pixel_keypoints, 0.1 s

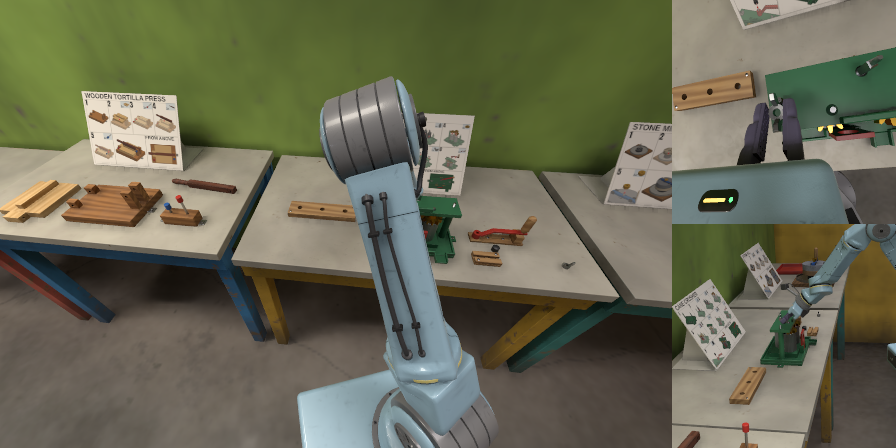R 161 -85 803, 9 -5 100, 99 8 -8, 17. Base. Camera 695, 0 -71 -71

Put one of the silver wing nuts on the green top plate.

R557448517549452514556453515 B500500500
